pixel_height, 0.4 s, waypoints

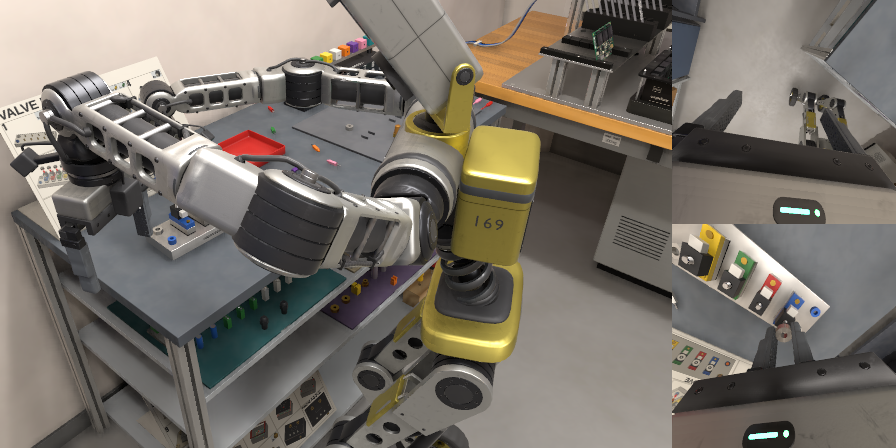R -336 688 1065, 0 100 0, 11 0 -99, 21. L -279 488 608, 0 100 0, 30 0 95, 110. Base. Camera 805, 0 59 81, 100 -1 0

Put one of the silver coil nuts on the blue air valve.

R175191115500500500494 L118253317
